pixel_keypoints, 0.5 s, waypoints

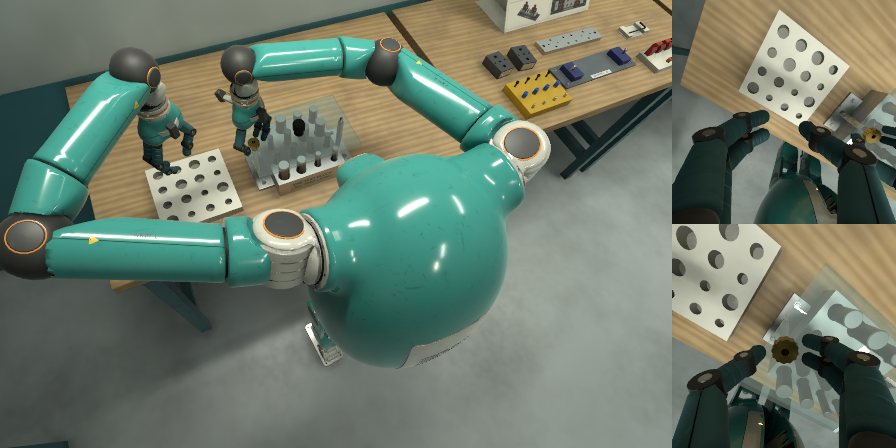R -204 -203 949, -8 44 89, 44 -79 43, 39, tips 0 -29 146, 12 28 146, -12 27 146. L -340 -142 822, -8 44 90, 57 -71 40, 32, tips 0 25 146, 12 -24 146, -12 -24 147. Base. Camera 1771, 8 -44 -89

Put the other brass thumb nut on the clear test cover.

R410304461410374463423345467t500499500i500500500m500500500 L323344500351388502332413498t500500500i500500500m500500500
